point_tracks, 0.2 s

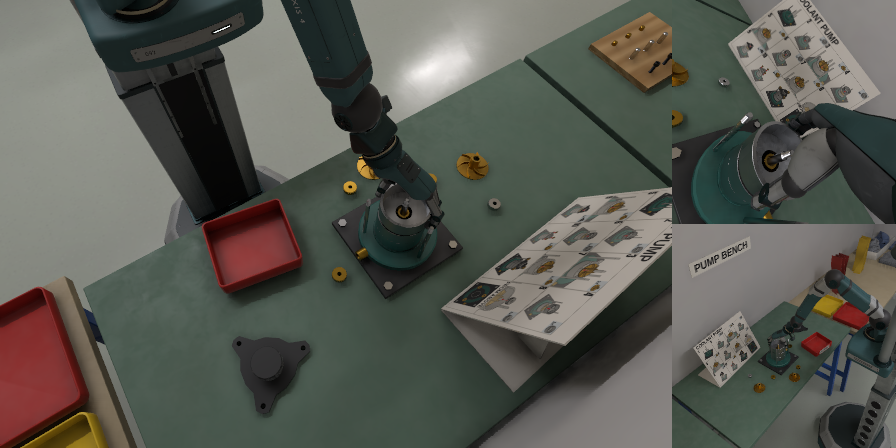R 131 -34 803, -2 48 88, 85 47 -24, 92, tips 15 -8 123, 22 99 125, 4 99 125. Base. Camera 837, 0 -45 -89
0: (417.6, 166.8, 0.698)
1: (379.1, 191.3, 0.816)
2: (432.6, 219.0, 0.790)
3: (0.015, -0.008, 0.123)
4: (0.022, 0.099, 0.125)
5: (0.004, 0.099, 0.125)
base: (0.000, 0.000, 0.000)

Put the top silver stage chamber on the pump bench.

0: (420.5, 157.7, 0.676)
1: (384.1, 186.1, 0.792)
2: (431.8, 210.6, 0.770)
3: (0.017, 0.030, 0.124)
4: (0.020, 0.070, 0.125)
5: (0.004, 0.084, 0.125)
